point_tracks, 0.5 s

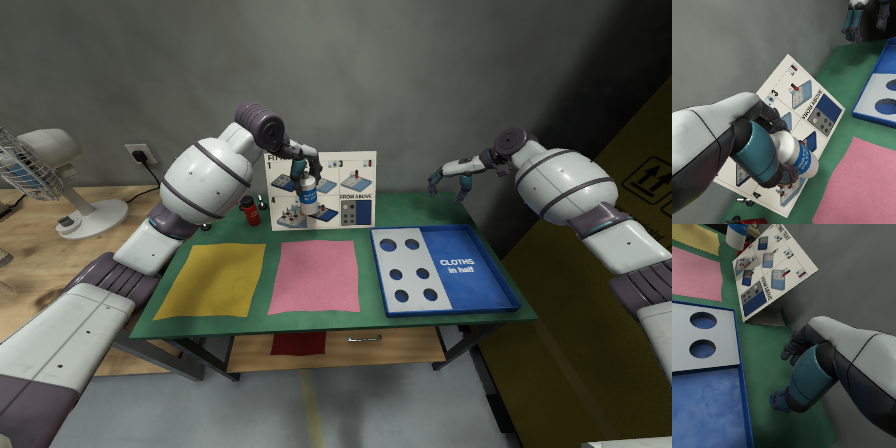R 402 -104 827, -1 70 72, -82 -41 40, 61, tips 21 17 153, 30 99 155, 6 99 155. L -96 -129 725, -1 70 71, -50 62 -61, 51, tips 22 -19 153, 34 -91 155, 9 -91 155. Base. Head -3 46. Camera 680, 0 -70 -72
0: (456.7, 166.2, 0.742)
1: (455.3, 198.9, 0.811)
2: (433.0, 190.8, 0.844)
3: (0.021, 0.017, 0.153)
4: (0.030, 0.099, 0.155)
5: (0.006, 0.099, 0.155)
10: (301.8, 148.4, 0.639)
11: (298.9, 188.9, 0.703)
12: (311.7, 177.7, 0.747)
13: (0.022, -0.019, 0.153)
14: (0.034, -0.091, 0.155)
15: (0.009, -0.091, 0.155)
base: (0.000, 0.000, 0.000)
head: (-0.048, 0.800)

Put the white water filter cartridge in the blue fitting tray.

0: (456.8, 166.3, 0.741)
1: (455.2, 198.9, 0.811)
2: (433.0, 190.9, 0.843)
3: (0.022, 0.018, 0.153)
5: (0.006, 0.098, 0.155)
10: (343.9, 163.3, 0.635)
11: (338.6, 201.5, 0.703)
12: (347.0, 191.9, 0.738)
13: (0.024, -0.038, 0.150)
14: (0.033, -0.082, 0.153)
15: (0.009, -0.081, 0.152)
head: (-0.049, 0.800)
